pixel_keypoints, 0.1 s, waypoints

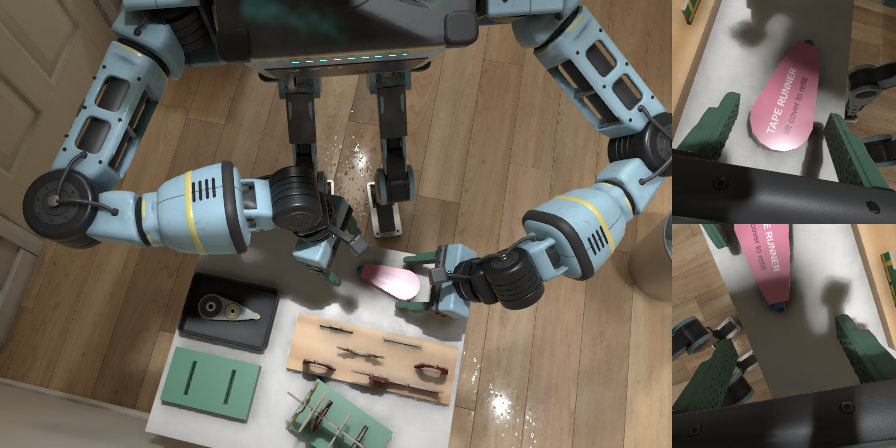R 13 53 1000, 34 42 84, -36 88 -30, 84. L 125 103 1025, -66 11 74, 21 -92 32, 72. Base. Camera 1819, -4 -33 -94

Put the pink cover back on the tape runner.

R467489477508484483480588476 L645578462590544466581622465 B500500500
